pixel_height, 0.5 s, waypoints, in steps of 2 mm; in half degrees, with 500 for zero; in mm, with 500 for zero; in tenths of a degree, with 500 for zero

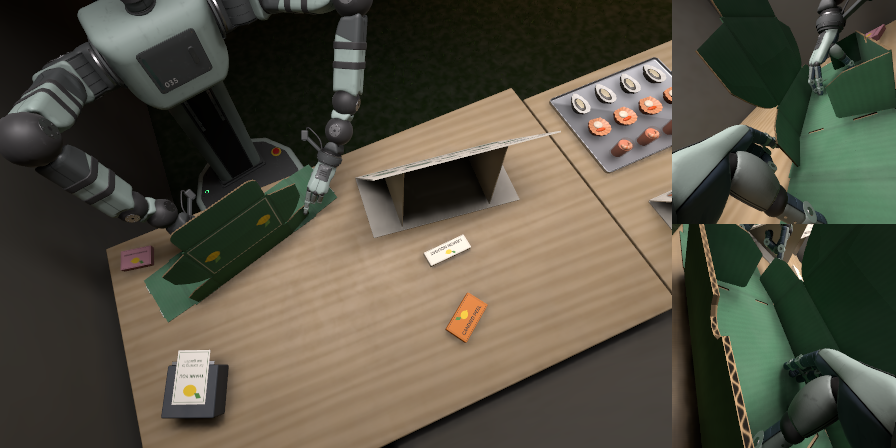R -360 939 306, 4 100 -2, 94 -4 -35, 81, tips 12 -13 102, 18 89 104, 3 89 105, -10 90 103. L -127 911 431, -29 94 -18, 24 25 94, 61, tips 13 11 103, 12 -89 104, 5 -37 62, -9 -34 56. Base. Camera 1732, -6 93 36, 100 6 0

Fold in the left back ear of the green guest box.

R227245393500500500493t500507501i500499500m501499500r500500500 L300193411497506484499t500499500i501500500m500500500r500500500 B500500500
